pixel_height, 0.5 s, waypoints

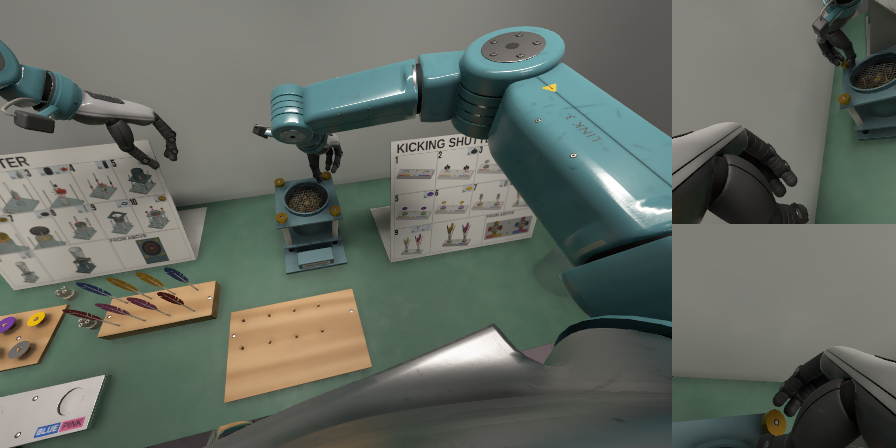R -28 375 451, 0 100 0, 52 -1 86, 31, tips 15 24 124, 21 70 125, 4 70 125. L -358 284 385, 0 100 0, -57 0 -82, 19, tips 15 -30 125, 21 -64 126, 4 -64 125. Base. Head -19 53. Camera 537, 0 80 60, 100 0 0

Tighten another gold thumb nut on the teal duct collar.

R324171163499403499501t500501501i500500500m500500500 L160157253500500500501t500500500i500500500m500500500 B500500500 E501500
